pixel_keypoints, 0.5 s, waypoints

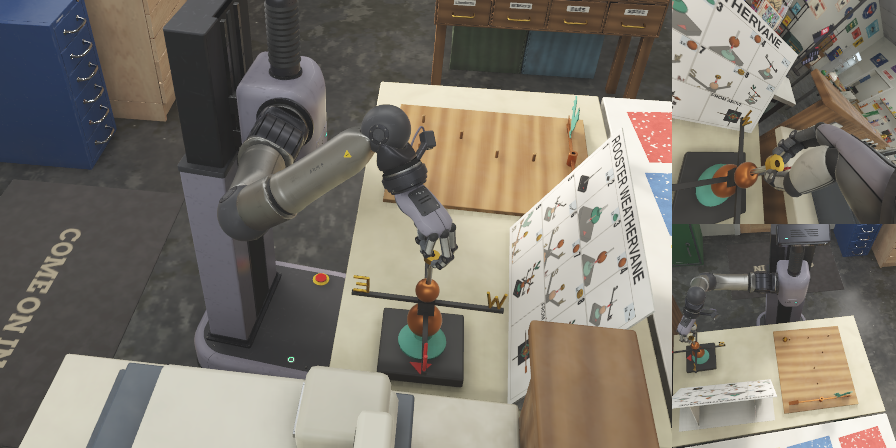R 142 44 1092, 2 74 67, 62 52 -59, 17, tips 13 25 104, 20 54 105, 5 55 105, -8 36 48. Base. Camera 1799, -1 -74 -67

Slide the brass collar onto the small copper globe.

R597486531586568524597580533t500507499i499496499m500497499r500500500 B500500500
